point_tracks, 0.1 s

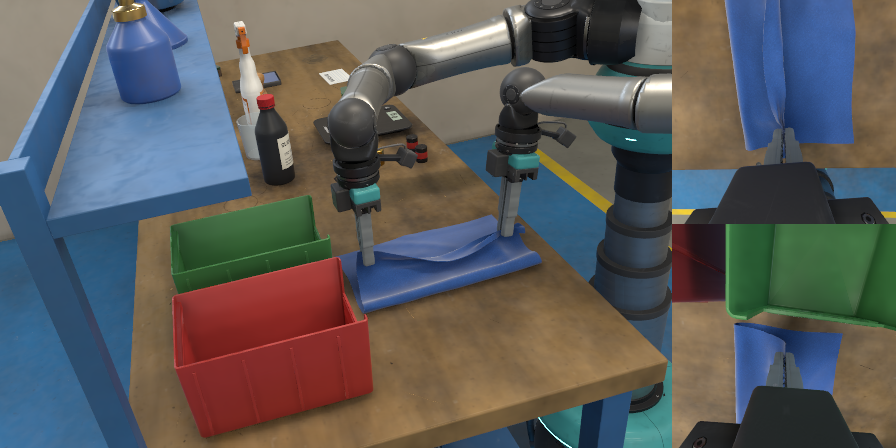R 50 51 1022, 12 85 51, -27 -46 84, 2. L 281 5 1059, 0 90 44, -27 -43 86, 3. Camera 622, -12 -85 -51
0: (358.7, 188.8, 0.961)
1: (368.4, 258.2, 1.013)
2: (364.1, 251.3, 1.031)
10: (513.5, 157.8, 1.006)
11: (500.9, 223.0, 1.069)
12: (507.9, 229.0, 1.049)

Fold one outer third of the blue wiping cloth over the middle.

0: (359.2, 181.9, 0.948)
1: (368.9, 252.5, 1.000)
2: (364.8, 246.1, 1.017)
10: (516.0, 152.5, 0.993)
11: (502.5, 218.4, 1.058)
12: (510.0, 224.8, 1.037)
